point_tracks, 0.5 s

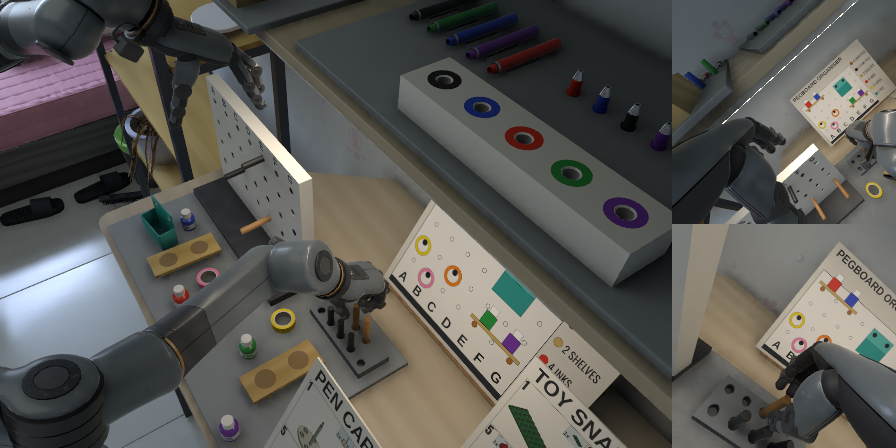R 34 141 1017, 0 69 73, 84 -39 37, 26, tips 17 25 124, 25 68 125, 6 69 124, -13 40 66. L -165 -162 827, 0 69 73, -90 32 -30, 96, tips 17 13 122, 29 -106 123, 6 -107 125, -18 -107 121. Camera 921, 0 -69 -73
0: (356.5, 260.3, 0.930)
1: (343.3, 311.4, 1.009)
2: (365.9, 299.4, 1.026)
3: (0.017, 0.025, 0.124)
4: (0.025, 0.068, 0.125)
5: (0.006, 0.069, 0.124)
6: (-0.013, 0.040, 0.066)
10: (202.1, 26.1, 0.740)
11: (175.3, 117.4, 0.810)
12: (255.2, 95.6, 0.845)
13: (0.017, 0.013, 0.122)
14: (0.029, -0.106, 0.123)
15: (0.006, -0.107, 0.125)
16: (-0.018, -0.107, 0.121)

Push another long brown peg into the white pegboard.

0: (356.7, 260.4, 0.930)
1: (346.6, 309.8, 1.011)
2: (363.0, 301.2, 1.024)
3: (0.017, 0.033, 0.124)
4: (0.025, 0.061, 0.125)
5: (0.006, 0.061, 0.124)
10: (202.1, 26.2, 0.740)
11: (175.3, 117.4, 0.810)
12: (255.3, 95.6, 0.845)
